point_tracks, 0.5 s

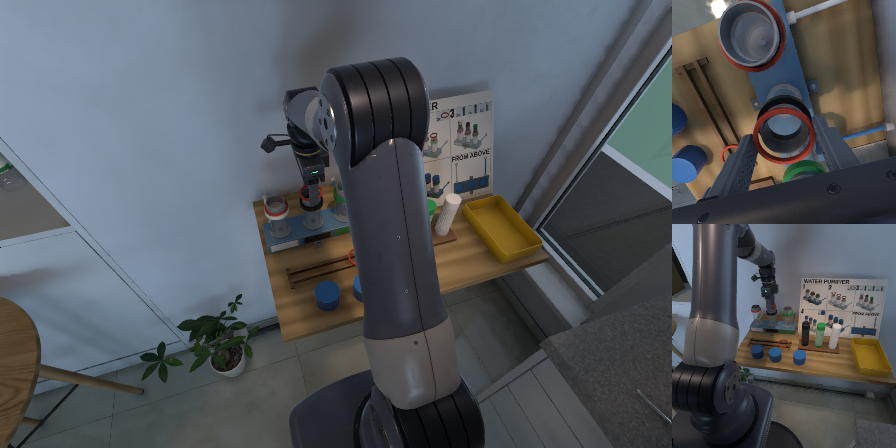R -62 -81 805, 0 65 76, -29 -73 62, 57. Base. Head -17 50. Camera 719, 0 -65 -76
0: (306.7, 150.1, 0.713)
1: (313.7, 200.7, 0.781)
2: (306.3, 179.7, 0.829)
base: (0.000, 0.000, 0.000)
head: (-0.301, 0.868)

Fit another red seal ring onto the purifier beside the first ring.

0: (307.0, 154.5, 0.723)
1: (313.6, 203.6, 0.792)
2: (306.5, 183.6, 0.837)
